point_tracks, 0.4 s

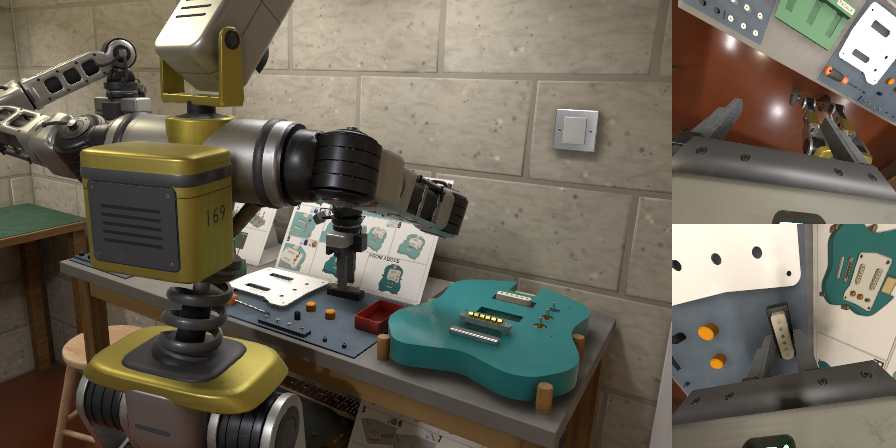R 23 129 1317, -1 97 26, 48 -22 85, 27. L -450 -149 1236, -1 97 26, 93 10 -34, 110. Base. Camera 503, 1 -97 -26
0: (345.9, 228.6, 1.286)
1: (340.2, 282.2, 1.297)
2: (349.7, 276.0, 1.337)
10: (121.2, 96.7, 1.205)
11: (150.8, 155.7, 1.214)
12: (101.8, 151.9, 1.258)
base: (0.000, 0.000, 0.000)

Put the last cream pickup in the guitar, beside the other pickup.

0: (345.5, 231.6, 1.287)
1: (339.8, 285.1, 1.299)
2: (349.3, 278.8, 1.338)
10: (121.2, 96.7, 1.205)
11: (150.7, 155.7, 1.214)
12: (101.7, 151.9, 1.258)
